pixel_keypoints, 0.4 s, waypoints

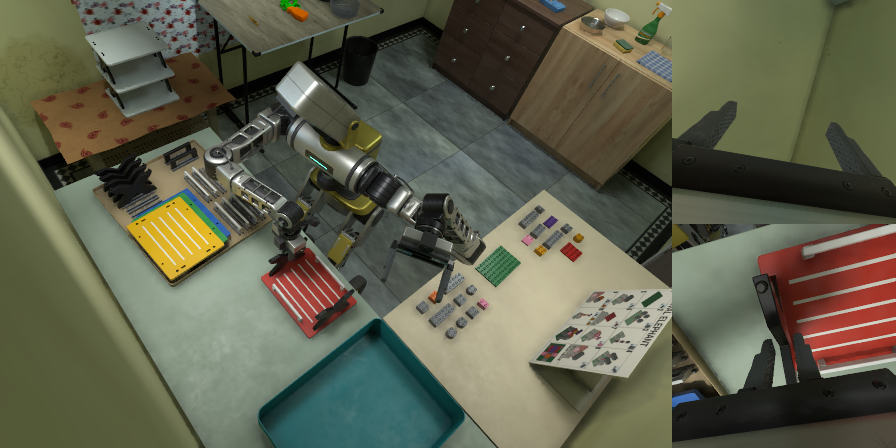R -155 94 1366, -13 58 81, 64 67 -38, 24. L 162 132 901, -36 83 -43, 93 35 -10, 110. Base. Camera 1268, 12 -57 -81

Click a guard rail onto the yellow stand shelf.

R439481462434508464443522465 L589520500
